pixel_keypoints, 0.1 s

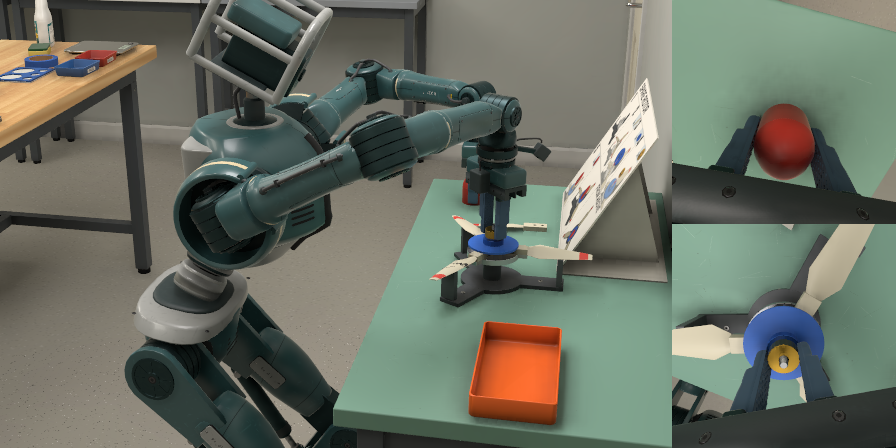R 275 8 1827, 2 93 37, 49 32 -81, 28. L 295 -66 2230, 2 93 37, 23 -36 90, 49. Base. Camera 791, -1 -93 -37

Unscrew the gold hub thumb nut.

R659406500651502492662505509 L638374501638447499635461502 B500500500
